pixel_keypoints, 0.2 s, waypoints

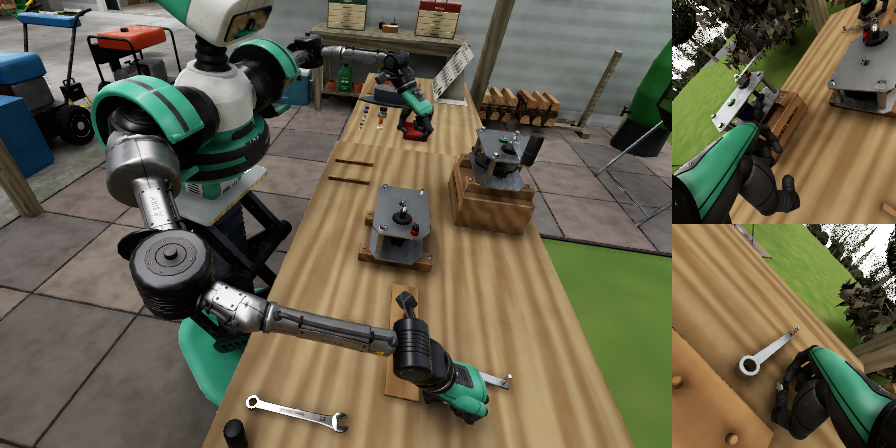R 195 311 592, -5 78 62, 100 1 7, 7, tips 18 31 106, 18 62 108, 6 45 64, -10 42 57, -22 41 52. L 236 -267 1038, -5 78 62, -76 -43 49, 21, tips 17 -22 107, 17 -72 108, 6 -44 74, -10 -40 66, -22 -39 59. Base. Camera 1447, 5 -78 -62

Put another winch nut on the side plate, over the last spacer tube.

R631708491605761492616760491t500503499i501496498m500500500r500500500l500500500 L583310500570367498580371502t500500500i500501500m500500500r500500500l500500499 B500500500
